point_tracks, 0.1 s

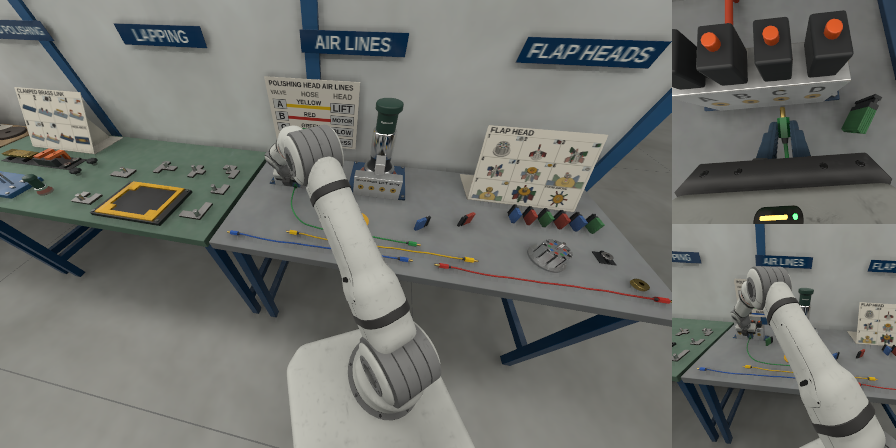R -174 -173 970, 9 24 97, 98 14 -13, 16. Base. Head -15 48. Camera 665, 0 -67 -74
0: (286.5, 170.0, 0.854)
1: (290.8, 182.6, 0.972)
2: (298.8, 183.6, 0.968)
base: (0.000, 0.000, 0.000)
head: (-0.257, 0.837)

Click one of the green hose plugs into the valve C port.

0: (286.5, 169.8, 0.854)
1: (292.5, 182.6, 0.971)
2: (297.0, 183.2, 0.968)
